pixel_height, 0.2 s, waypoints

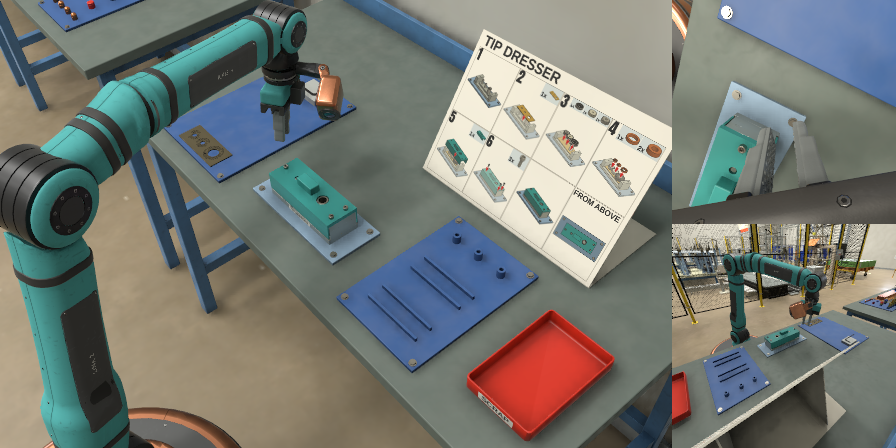R -173 915 1137, -9 99 -10, 24 12 96, 18. Camera 1018, -5 72 69, 100 7 0

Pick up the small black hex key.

R280111103487430509500
